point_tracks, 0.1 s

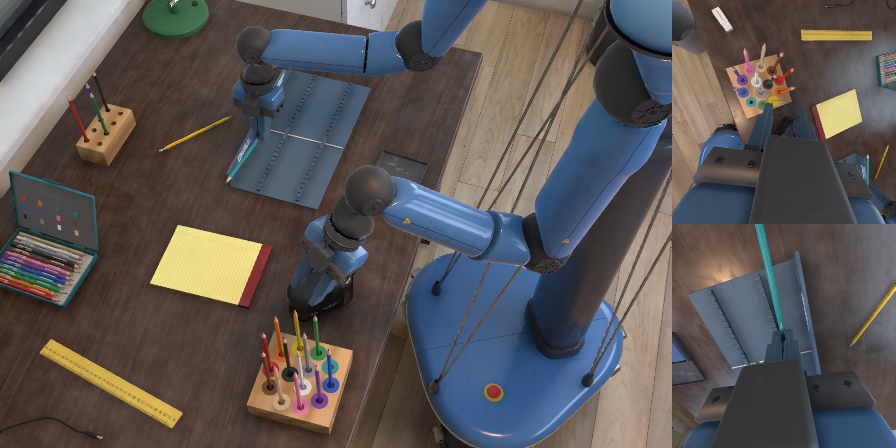R -161 -198 1694, -2 66 75, -91 -32 26, 6. L -44 105 1281, -42 68 60, -69 -67 28, 32. Base. Camera 1357, -2 -58 -82
0: (257.0, 87.0, 1.605)
1: (265.4, 132.9, 1.691)
2: (254.7, 129.4, 1.698)
10: (338.9, 237.7, 1.210)
11: (297.1, 276.2, 1.289)
12: (318.7, 298.2, 1.274)
base: (0.000, 0.000, 0.000)

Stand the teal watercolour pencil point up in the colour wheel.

0: (262.4, 91.2, 1.566)
1: (265.6, 143.5, 1.638)
2: (256.9, 140.7, 1.643)
10: (332.2, 232.9, 1.211)
11: (291.7, 258.7, 1.304)
12: (309.8, 283.5, 1.293)
